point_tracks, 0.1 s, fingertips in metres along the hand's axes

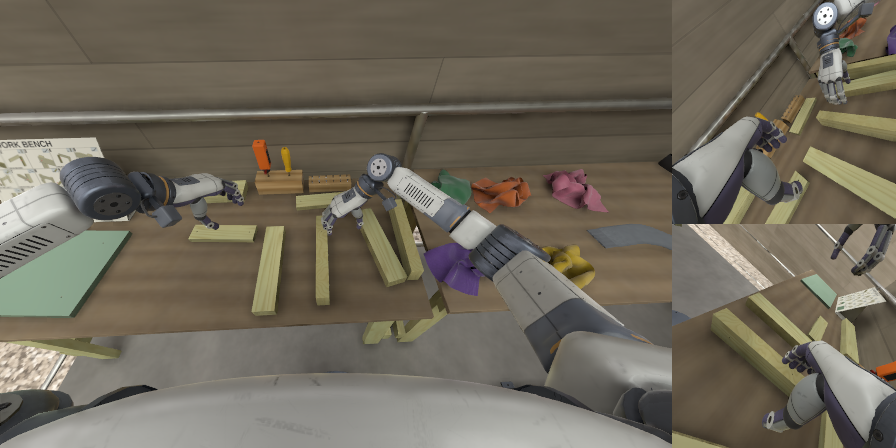R 25 12 699, 0 65 76, -98 16 -13, 80, tips 15 -1 124, 21 94 126, 4 94 125, -13 95 121, -27 93 108. L -263 -27 537, 8 50 86, -52 76 -40, 62, tips 15 -9 124, 21 -88 125, 4 -86 125, -12 -87 122, -26 -83 111. Base. Head 0 52. Camera 683, 0 -62 -79
0: (344.2, 198.8, 0.607)
1: (358.7, 224.4, 0.706)
2: (327.3, 229.6, 0.693)
3 thumb: (0.015, -0.001, 0.124)
4 index: (0.021, 0.094, 0.126)
5 middle: (0.004, 0.094, 0.125)
6 ring: (-0.013, 0.095, 0.121)
7 little: (-0.027, 0.093, 0.108)
10: (194.0, 177.9, 0.434)
11: (212.2, 225.0, 0.521)
12: (236.9, 199.5, 0.553)
13 thumb: (0.015, -0.009, 0.124)
14 index: (0.021, -0.088, 0.125)
15 middle: (0.004, -0.086, 0.125)
16 ring: (-0.012, -0.087, 0.122)
17 little: (-0.026, -0.083, 0.111)
base: (0.000, 0.000, 0.000)
head: (-0.001, 0.907)

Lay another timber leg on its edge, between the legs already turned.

0: (362.2, 197.4, 0.626)
1: (373.7, 221.4, 0.727)
2: (343.8, 227.6, 0.711)
7 little: (-0.027, 0.096, 0.107)
10: (193.7, 174.0, 0.419)
11: (220.2, 215.5, 0.518)
12: (241.2, 196.6, 0.532)
13 thumb: (0.016, -0.028, 0.122)
14 index: (0.021, -0.078, 0.125)
15 middle: (0.004, -0.081, 0.124)
16 ring: (-0.012, -0.085, 0.122)
17 little: (-0.028, -0.086, 0.109)
head: (-0.003, 0.907)
